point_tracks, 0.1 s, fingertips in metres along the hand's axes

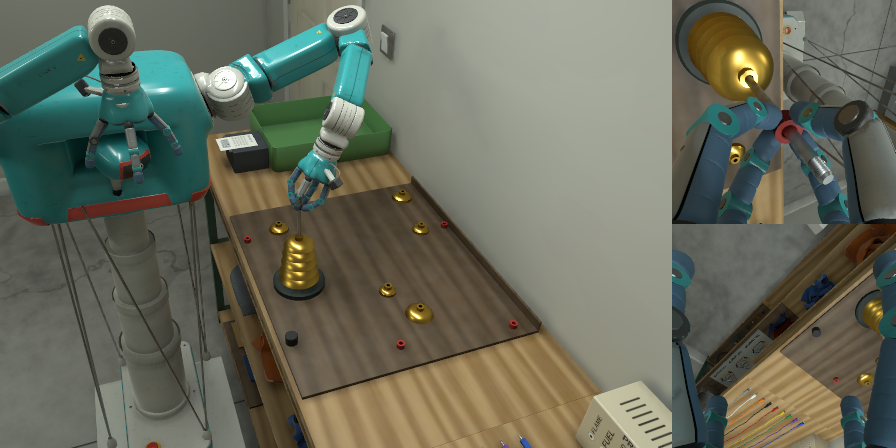R -348 -118 1054, -4 80 60, 94 -17 29, 126, tips 0 -73 123, 72 0 123, 0 72 123, -72 0 123. L -77 -44 1330, -43 80 41, -34 28 -90, 12, tips 0 14 123, 11 0 122, 0 -11 122, -14 0 123. Base. Camera 998, 3 -80 -60
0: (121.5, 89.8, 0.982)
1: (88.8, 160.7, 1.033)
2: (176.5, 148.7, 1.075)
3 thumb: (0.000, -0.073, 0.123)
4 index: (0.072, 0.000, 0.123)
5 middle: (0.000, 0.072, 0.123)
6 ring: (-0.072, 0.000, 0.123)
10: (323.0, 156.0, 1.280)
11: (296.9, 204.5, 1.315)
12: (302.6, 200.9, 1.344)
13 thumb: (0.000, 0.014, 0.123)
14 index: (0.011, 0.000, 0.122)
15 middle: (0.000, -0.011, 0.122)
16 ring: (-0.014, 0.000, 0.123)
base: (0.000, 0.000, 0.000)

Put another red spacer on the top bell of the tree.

0: (121.8, 90.1, 0.982)
1: (89.1, 160.9, 1.032)
2: (176.8, 149.0, 1.075)
10: (326.5, 168.3, 1.302)
11: (298.3, 214.0, 1.336)
12: (301.6, 212.0, 1.355)
13 thumb: (0.000, 0.005, 0.118)
14 index: (0.001, 0.002, 0.117)
15 middle: (0.000, 0.000, 0.117)
16 ring: (-0.001, 0.002, 0.116)
base: (0.000, 0.000, -0.001)
